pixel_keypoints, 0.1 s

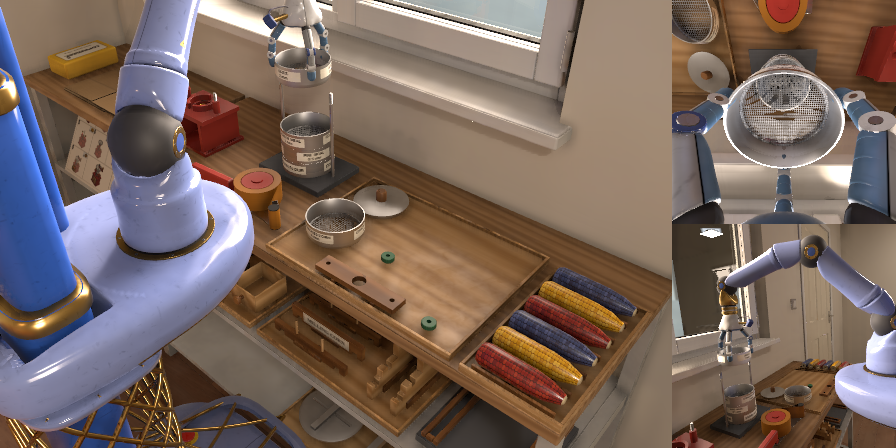R -74 -358 1449, 1 80 59, -31 -56 77, 117, tips 0 -67 148, 58 33 148, -58 33 148. Base. Camera 1591, -2 -81 -59

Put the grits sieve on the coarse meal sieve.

R463181503473278507459248499t500524500i467481499m532482499 B500500500
